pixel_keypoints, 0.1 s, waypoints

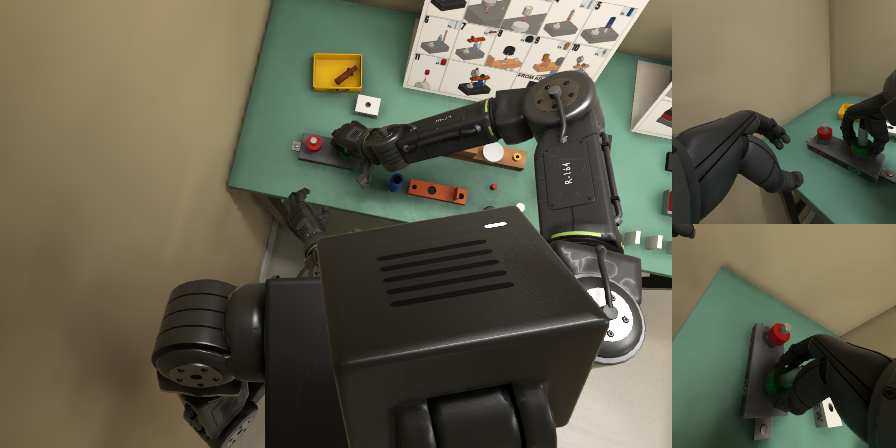R 25 -169 988, 0 15 99, -77 -63 10, 27, tips 7 20 104, 21 57 105, 5 60 105, -8 34 54, -18 33 48. L -45 -46 902, 17 -43 89, 78 61 15, 39, tips 12 -13 104, 20 -66 105, 5 -65 105, -9 -34 56, -18 -33 50. Base. Camera 1004, 0 -15 -99

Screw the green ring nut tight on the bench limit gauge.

R511360500510396500509378500t513525492i497491498m500487496r500500497l501500497 L464502499490481500465452500t500501500i501500500r500500499l501500499 B500500500
